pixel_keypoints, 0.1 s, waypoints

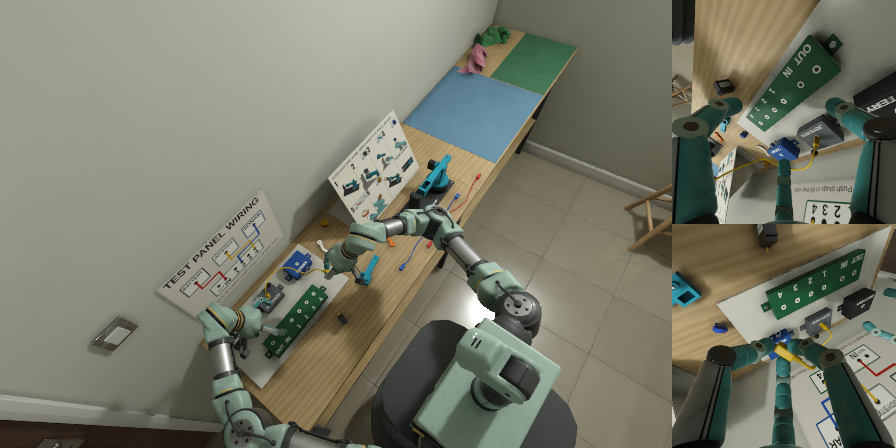R -20 153 1153, -39 49 78, -92 -16 -36, 16, tips 0 -21 147, 13 6 149, -12 6 149. L -213 315 1125, 43 28 86, -74 66 16, 104, tips 0 60 147, 52 -30 147, -52 -30 146. Base. Camera 2069, -10 -52 -85

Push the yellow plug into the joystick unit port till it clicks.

R499543498493569498488571503t500500500i496499498m504500499 L408643499418664500447626499t500500500i500500500m500500500 B501501500
